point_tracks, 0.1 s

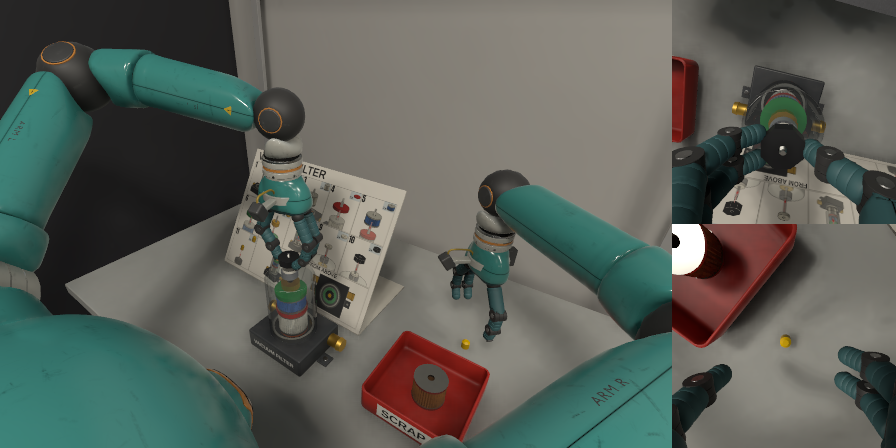R 252 158 670, 0 87 50, -14 -49 86, 87, tips 0 -52 145, 12 52 146, -12 50 146. L -81 53 628, -1 87 49, -89 -23 39, 27, tips 0 22 145, 12 -22 146, -12 -21 146. Base. Camera 563, 0 -87 -50
0: (487.5, 255.7, 0.610)
1: (488.6, 332.1, 0.624)
2: (461.1, 291.0, 0.715)
3: (0.000, -0.052, 0.145)
4: (0.012, 0.052, 0.146)
5: (-0.012, 0.050, 0.146)
10: (283.2, 189.4, 0.570)
11: (276.0, 250.5, 0.638)
12: (299.4, 257.7, 0.619)
13: (0.000, 0.022, 0.145)
14: (0.012, -0.022, 0.146)
15: (-0.012, -0.021, 0.146)
base: (0.000, 0.000, 0.000)

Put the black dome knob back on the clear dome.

0: (487.2, 257.2, 0.611)
1: (486.1, 330.2, 0.632)
2: (462.4, 294.7, 0.711)
3: (0.000, -0.050, 0.145)
4: (0.012, 0.039, 0.146)
5: (-0.012, 0.037, 0.146)
10: (283.9, 192.2, 0.573)
11: (280.4, 253.6, 0.638)
12: (296.0, 258.9, 0.625)
13: (0.000, 0.002, 0.137)
14: (0.012, -0.006, 0.140)
15: (-0.012, -0.005, 0.140)
